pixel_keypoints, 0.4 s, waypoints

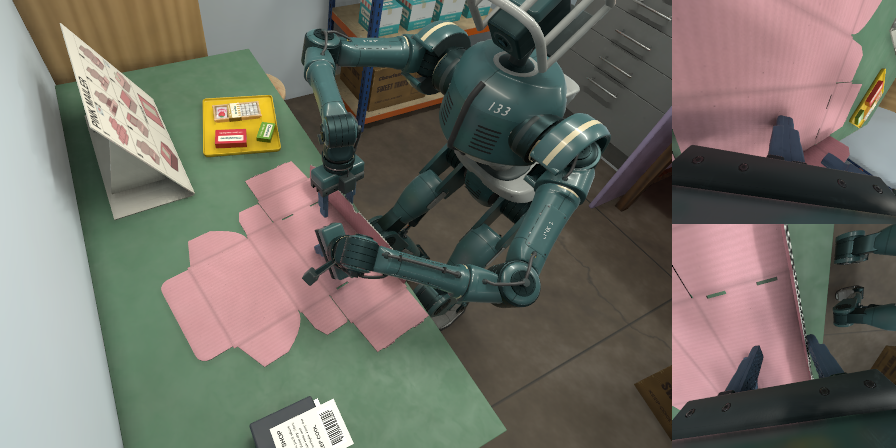R 2 -44 987, -2 66 75, 81 -43 40, 61. L -36 57 975, -38 1 92, -33 -94 -13, 0. Base. Camera 823, 7 -61 -79

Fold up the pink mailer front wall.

R485414506477488496503469493 L504540501482527501486544502 B500500500
